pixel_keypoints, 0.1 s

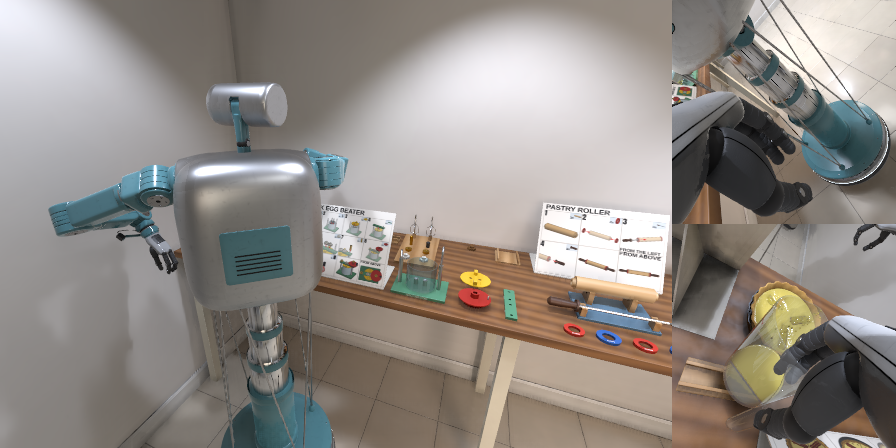R -143 -109 1618, 21 81 55, -70 51 -49, 41, tips 16 20 124, 22 76 125, 4 76 125. L -658 172 1271, 1 92 39, -91 -16 39, 33, tips 15 -23 125, 21 -71 126, 4 -71 125. Base. Camera 1585, -1 -92 -38

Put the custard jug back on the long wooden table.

R472434500481465493473471500t503537487i499474493m500485495 L323523500325563500335567500t500500500i500501500m500500500 B500500500
